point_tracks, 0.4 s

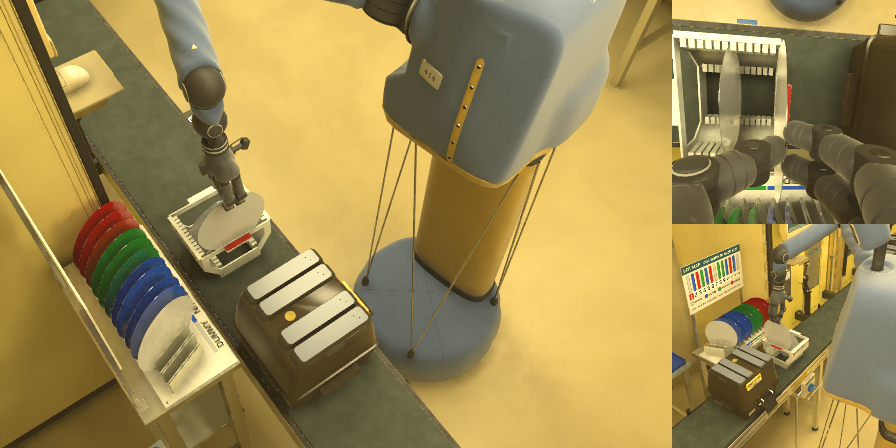R -265 -65 1818, 4 61 79, 59 63 -51, 0, tips 0 -9 176, 15 9 178, -15 9 178. Base. Camera 1811, 2 -55 -84
0: (219.2, 163.9, 1.723)
1: (224.9, 194.2, 1.823)
2: (229.1, 199.2, 1.813)
3: (0.000, -0.009, 0.176)
4: (0.015, 0.009, 0.178)
5: (-0.015, 0.009, 0.178)
base: (0.000, 0.000, 0.000)

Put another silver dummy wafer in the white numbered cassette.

0: (221.3, 174.7, 1.758)
1: (226.7, 204.0, 1.858)
2: (230.9, 208.9, 1.848)
3: (0.000, 0.007, 0.168)
4: (0.015, -0.004, 0.172)
5: (-0.015, -0.003, 0.172)
